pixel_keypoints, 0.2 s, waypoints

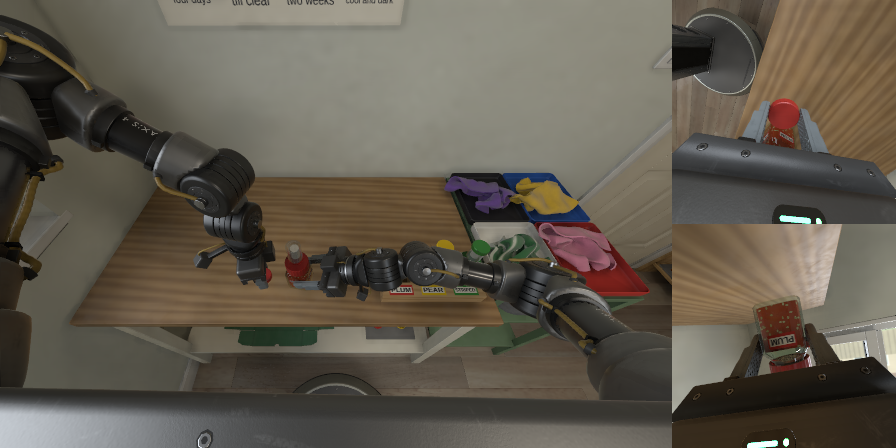R -82 122 618, -88 12 46, -21 77 -60, 58. L -175 123 585, 0 63 78, -20 -76 61, 39. Base. Camera 679, 0 -62 -79

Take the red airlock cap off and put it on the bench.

R509568498470554492462589504 L417557587428579568430605582 B500500500
